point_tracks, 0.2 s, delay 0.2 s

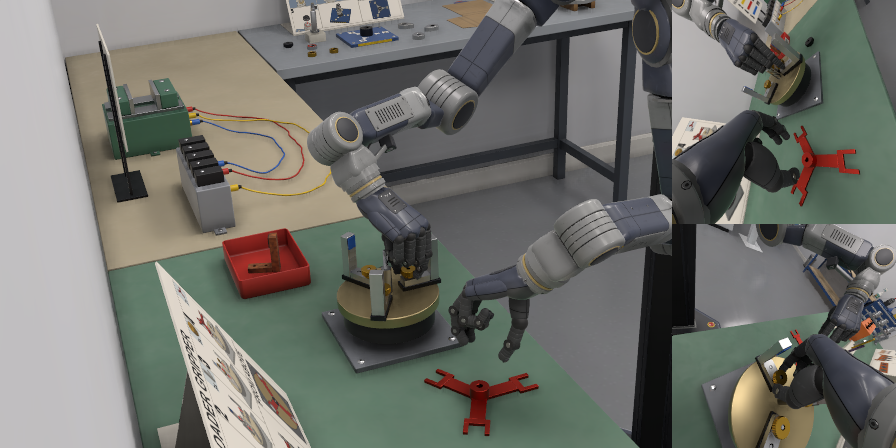R 115 71 1459, 8 90 44, 79 20 -57, 9, tips 14 29 124, 16 63 126, 7 44 69, -10 41 62, -22 41 56. L 211 168 1293, -16 94 31, 74 32 -60, 46, tips 15 -16 124, 23 -77 125, 6 -77 125, -10 -41 66, -22 -39 59. Base. Camera 1673, -8 -89 -44
0: (403.3, 199.0, 1.407)
1: (399.5, 265.4, 1.467)
2: (415.1, 269.7, 1.450)
3: (0.014, 0.029, 0.124)
4: (0.016, 0.063, 0.126)
5: (0.007, 0.044, 0.069)
6: (-0.010, 0.041, 0.062)
7: (-0.022, 0.041, 0.056)
10: (502.9, 263.5, 1.256)
11: (504.7, 351.8, 1.273)
12: (465.5, 333.2, 1.313)
13: (0.015, -0.016, 0.124)
14: (0.023, -0.077, 0.125)
15: (0.006, -0.077, 0.125)
16: (-0.010, -0.041, 0.066)
17: (-0.022, -0.039, 0.059)
base: (0.000, 0.000, 0.000)

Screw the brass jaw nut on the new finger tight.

0: (403.4, 198.7, 1.407)
1: (397.8, 264.7, 1.470)
2: (417.0, 270.0, 1.449)
3: (0.010, 0.025, 0.125)
4: (0.021, 0.067, 0.126)
5: (0.007, 0.044, 0.068)
7: (-0.021, 0.041, 0.056)
10: (503.1, 263.4, 1.256)
11: (504.9, 351.7, 1.273)
12: (465.6, 333.1, 1.313)
base: (0.000, 0.000, 0.001)
